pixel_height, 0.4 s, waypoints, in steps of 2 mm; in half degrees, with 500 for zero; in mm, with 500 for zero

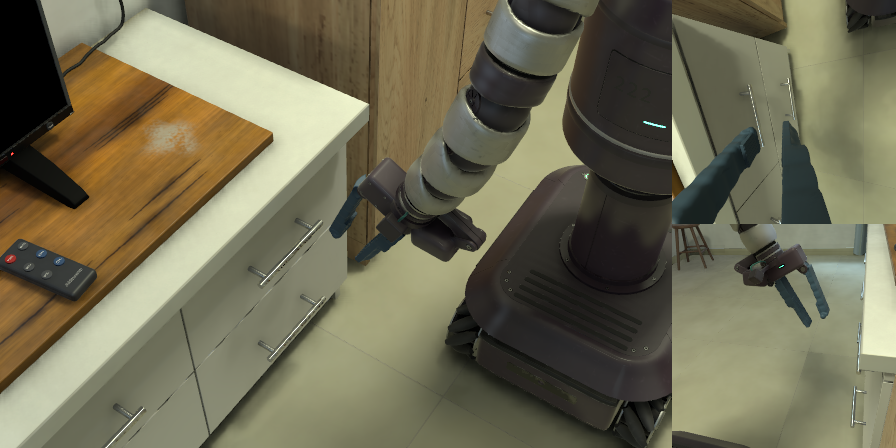R 27 1040 899, -38 87 30, 72 48 -49, 37. Camera 1520, -1 74 67, 100 1 0

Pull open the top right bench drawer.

R318244217512499523487
